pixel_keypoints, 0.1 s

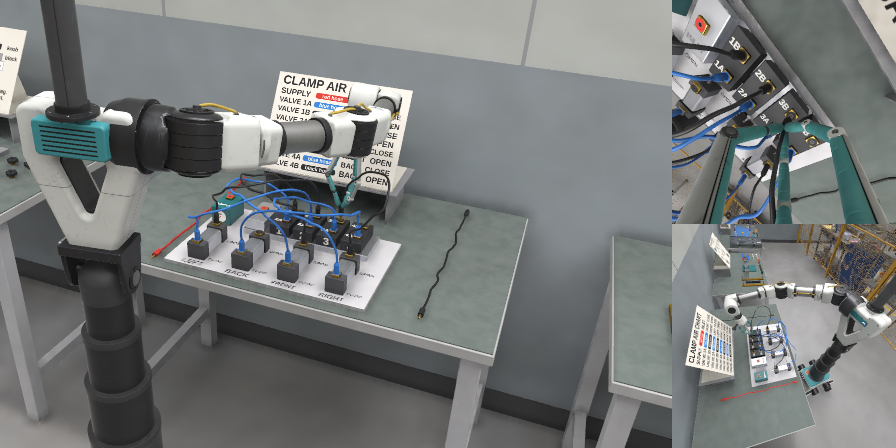R 17 -58 1838, -19 95 23, 98 18 9, 3, tips 0 -8 200, 7 4 199, -8 5 200. Base. Camera 1803, 5 -87 -48

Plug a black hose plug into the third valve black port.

R513405501503467501508468501t500510497i491495497m511494495 B500500500
